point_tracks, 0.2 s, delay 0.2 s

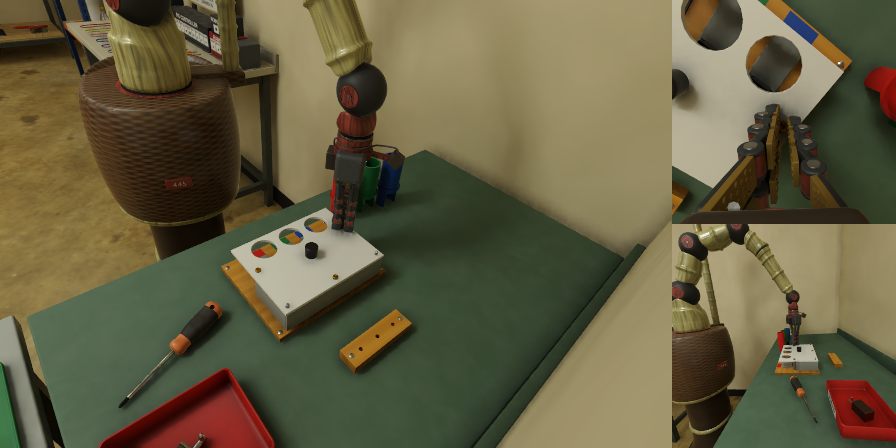R 16 -7 783, -9 76 65, 17 -63 76, 6. Base. Camera 581, 9 -76 -64
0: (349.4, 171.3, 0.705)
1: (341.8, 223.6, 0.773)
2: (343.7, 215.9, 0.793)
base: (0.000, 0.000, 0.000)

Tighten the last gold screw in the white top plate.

0: (349.7, 171.1, 0.707)
1: (345.3, 224.7, 0.772)
2: (340.9, 214.0, 0.797)
